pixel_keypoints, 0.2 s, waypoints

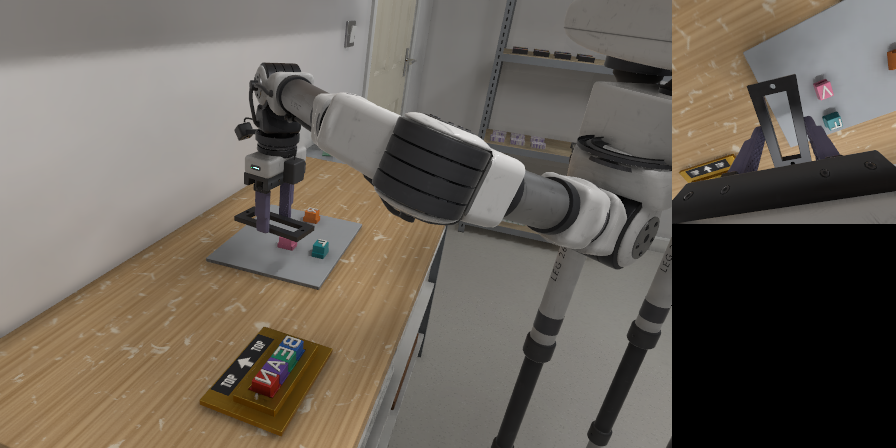R -106 -9 839, -9 90 43, 48 -34 81, 55. Camera 463, 9 -90 -43

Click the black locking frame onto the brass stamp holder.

R442394464425506473452490460
